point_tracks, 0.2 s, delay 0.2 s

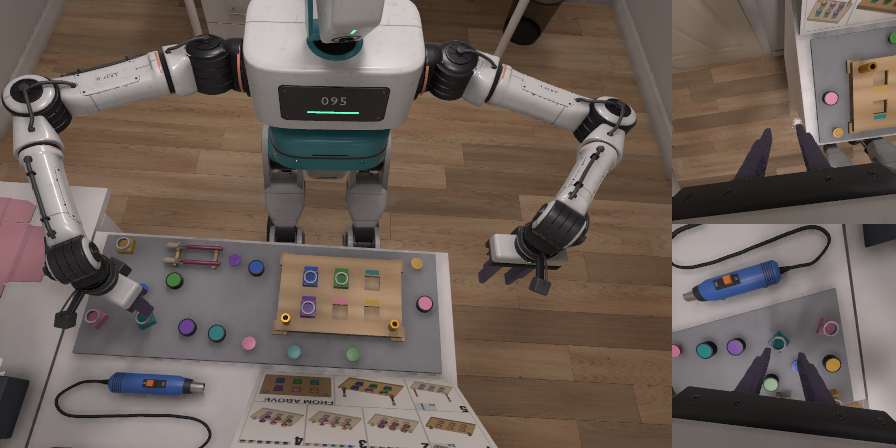R -423 169 914, -4 43 90, -90 -41 16, 49. L 339 112 917, -5 43 90, -100 -6 -2, 45. Base. Camera 989, 5 -43 -90
0: (110.4, 285.9, 0.806)
1: (148.2, 310.3, 0.909)
2: (121.3, 296.0, 0.920)
10: (519.7, 255.3, 0.809)
11: (480.0, 275.1, 0.917)
12: (510.2, 276.9, 0.918)
base: (0.000, 0.000, 0.000)

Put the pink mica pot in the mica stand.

0: (58.6, 295.1, 0.797)
1: (101.0, 320.3, 0.898)
2: (76.7, 302.8, 0.912)
10: (519.8, 255.4, 0.809)
11: (480.2, 275.1, 0.916)
12: (510.2, 276.9, 0.918)
